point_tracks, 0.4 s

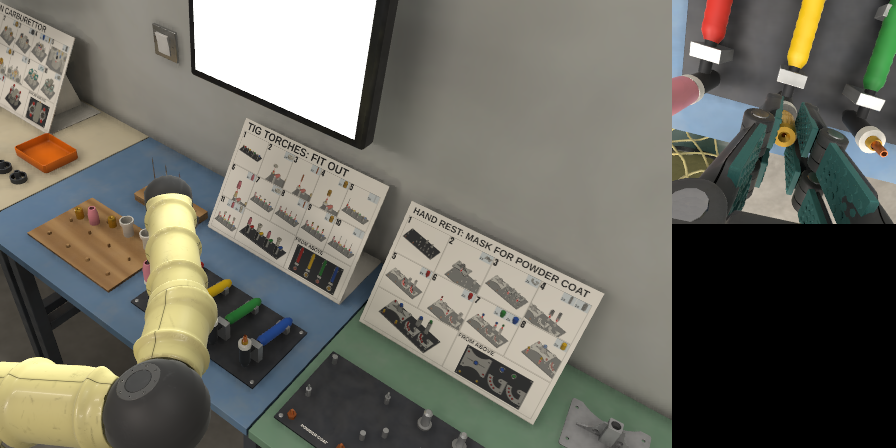R -323 131 1200, -10 76 64, 81 43 -39, 14. Base. Camera 1026, 10 -76 -64
0: (172.8, 243.5, 1.123)
1: (171.7, 282.6, 1.207)
2: (183.4, 290.5, 1.194)
base: (0.000, 0.000, 0.000)

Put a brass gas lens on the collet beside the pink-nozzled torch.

0: (172.8, 244.8, 1.126)
1: (173.4, 284.7, 1.208)
2: (181.8, 290.4, 1.198)
